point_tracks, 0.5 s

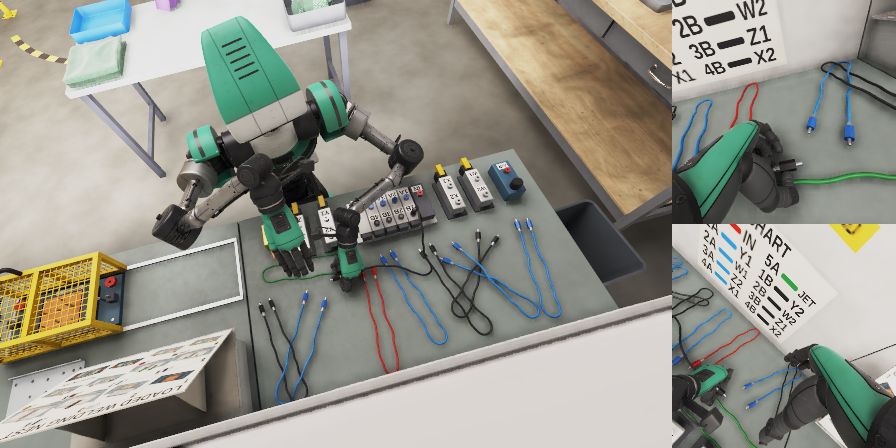R -87 57 770, 9 45 89, 41 80 -45, 96, tips 15 -12 123, 21 106 124, 4 106 125, -13 107 122, -28 104 102. L 7 179 1023, -28 58 77, -42 -79 44, 17, tips 17 -24 107, 17 -70 108, 6 -44 74, -10 -40 66, -21 -39 60. Base. Camera 992, -9 -45 -89
0: (287.5, 224.5, 0.664)
1: (290.4, 227.4, 0.796)
2: (307.7, 267.6, 0.744)
3: (0.015, -0.012, 0.123)
4: (0.021, 0.106, 0.124)
5: (0.004, 0.106, 0.125)
6: (-0.013, 0.107, 0.122)
7: (-0.028, 0.104, 0.102)
10: (349.1, 260.9, 0.931)
11: (334.7, 274.2, 1.031)
12: (339.7, 284.4, 1.015)
13: (0.017, -0.024, 0.107)
14: (0.017, -0.070, 0.108)
15: (0.006, -0.044, 0.074)
16: (-0.010, -0.040, 0.066)
17: (-0.021, -0.039, 0.060)
base: (0.000, 0.000, 0.000)

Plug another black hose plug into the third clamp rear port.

0: (287.7, 224.5, 0.664)
1: (290.5, 227.4, 0.796)
2: (307.8, 267.6, 0.744)
10: (349.4, 260.9, 0.934)
11: (335.1, 274.1, 1.034)
12: (340.0, 284.3, 1.017)
13: (0.016, -0.025, 0.106)
14: (0.017, -0.068, 0.108)
15: (0.007, -0.044, 0.074)
16: (-0.010, -0.040, 0.067)
17: (-0.022, -0.039, 0.060)
